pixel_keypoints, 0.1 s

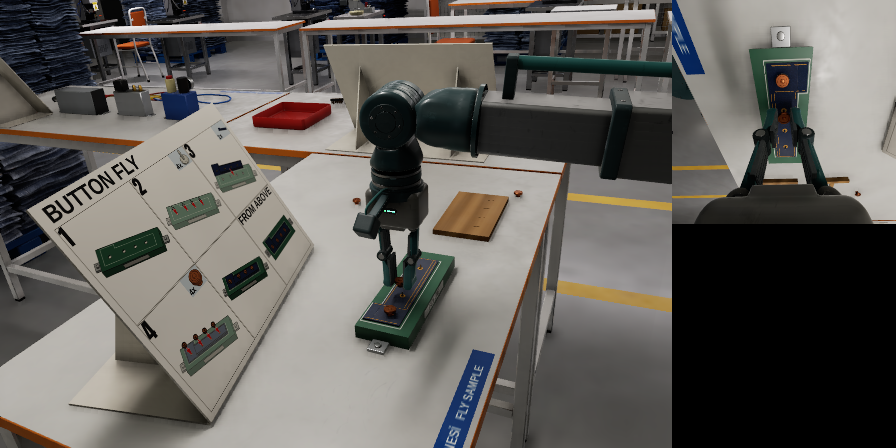R 89 71 766, 8 90 44, -90 -13 43, 15. Base. Camera 468, -8 -90 -44

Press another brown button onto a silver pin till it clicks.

R560458503569577507556574498
